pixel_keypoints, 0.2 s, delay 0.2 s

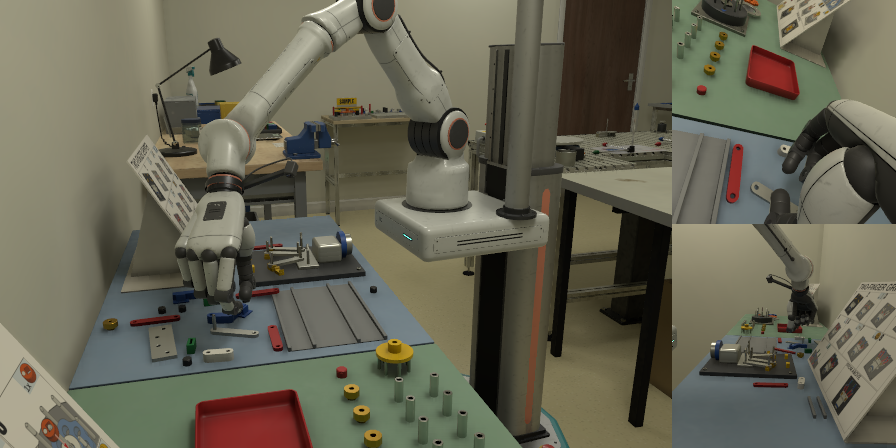R -158 139 961, 13 96 26, -17 28 -95, 10, tips 24 44 155, 25 89 157, 9 62 105, -14 58 93, -30 56 85. Base. Camera 1264, -2 -96 -28

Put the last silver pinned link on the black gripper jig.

R391543506408637507400651502t500500500i500500499m500501500r500500499l500500500 B500500500
